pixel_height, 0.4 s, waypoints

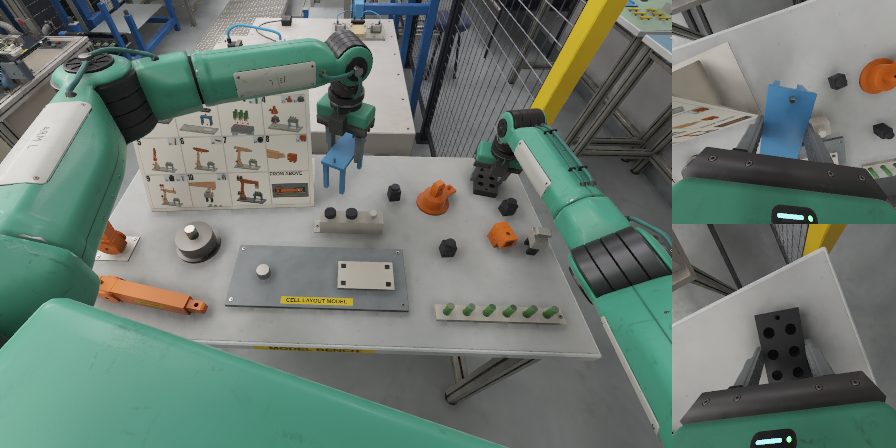R 413 609 631, 7 97 24, 96 0 -28, 58. L 19 464 566, 0 100 2, 89 1 -46, 55. Base. Head 17 52. Camera 624, 0 79 61, 100 0 0

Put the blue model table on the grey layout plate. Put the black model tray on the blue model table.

R485177016500500500490 L350160187501536500490 E499500
